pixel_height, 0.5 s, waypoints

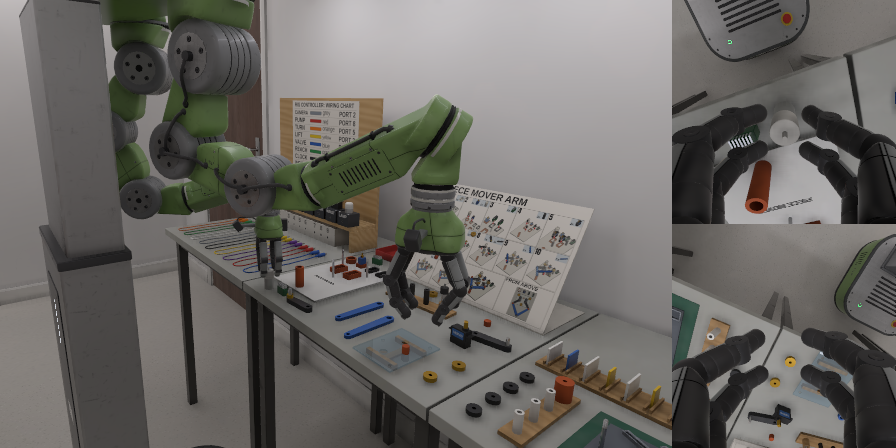R 135 284 616, 0 100 0, -90 0 44, 30, tips 18 -23 146, 18 23 147, -18 23 147, -18 -23 147. L -169 425 1143, -1 100 0, -28 0 96, 28, tips 18 22 146, 18 -22 146, -18 -22 147, -18 22 147. Base. Camera 480, 0 25 97, 100 -2 0

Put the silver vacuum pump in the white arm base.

R424307195500500500501t500500501i500500500m500500500r500500500 L268271047500500499493t500495500i500504500m500505500r500495500 B500500500
